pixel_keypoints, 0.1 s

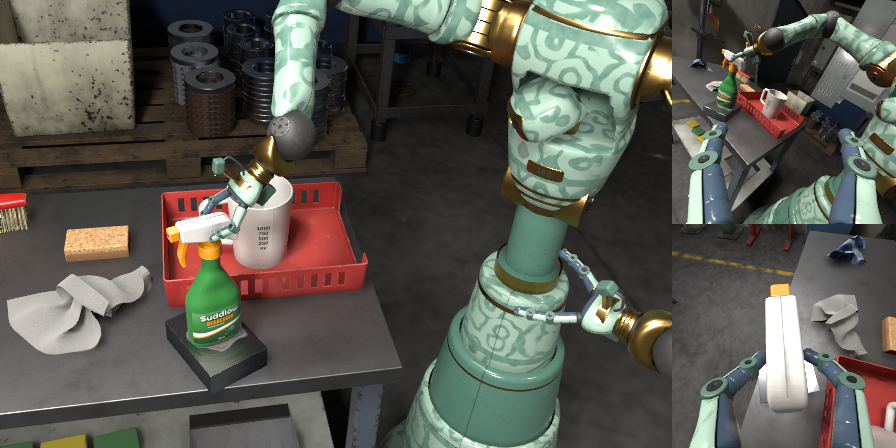R -174 7 1000, -67 74 12, -50 -56 66, 26, tips 0 -18 96, 0 19 97. L 253 72 876, -72 -40 57, 65 -67 36, 83, tips 0 50 96, 0 -49 97. Camera 1714, 6 -80 -60

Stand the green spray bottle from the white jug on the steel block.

R430410500382523497367490504t500494500i500505500 L800658500729544500682632500
